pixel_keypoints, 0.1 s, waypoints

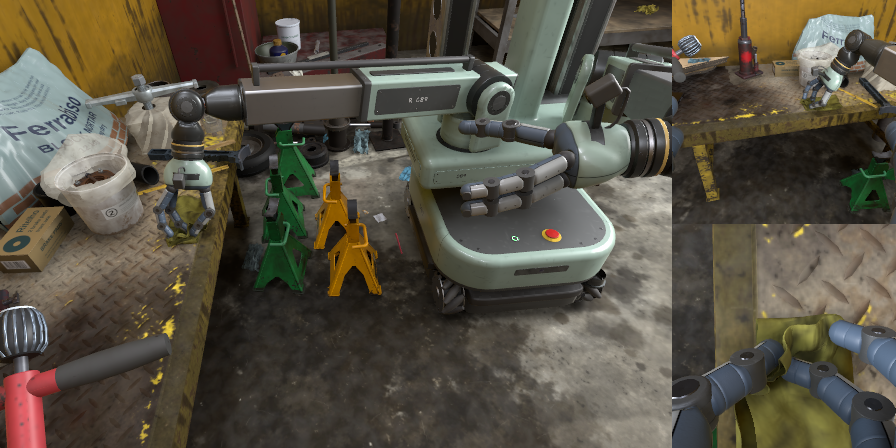R -301 11 822, -10 95 31, -98 -4 -18, 12, tips 0 -9 145, 12 36 146, -12 4 144. L 158 -74 460, -96 2 29, 20 -67 71, 126, tips 0 75 145, 12 -74 147, -12 -74 147. Camera 1024, -4 -73 -68

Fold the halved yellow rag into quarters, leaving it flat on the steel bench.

R362421530360508498346505502t500501500i500500500m500499500 L752390500632354500638462501
